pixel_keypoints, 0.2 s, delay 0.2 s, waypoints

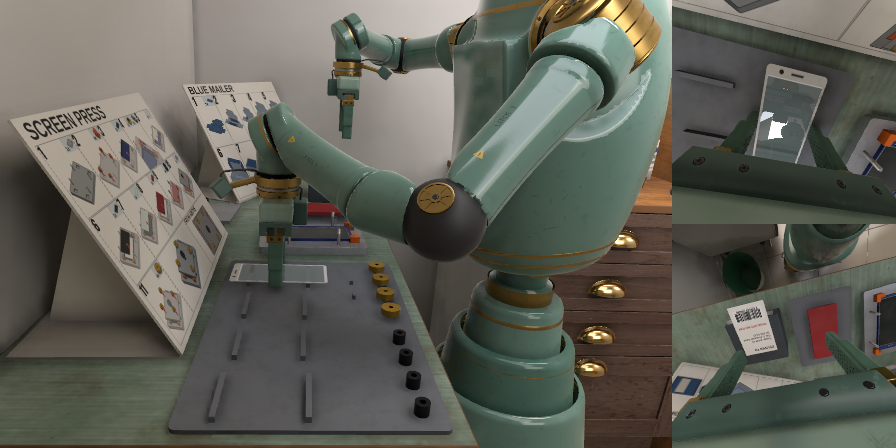R 21 -221 1168, -5 95 31, 5 31 -95, 110. L -93 70 781, -5 95 31, -6 -31 95, 68. Base. Camera 334, 5 -95 -31

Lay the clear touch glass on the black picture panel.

R511279500 L443434496443531493440560498 B500500500
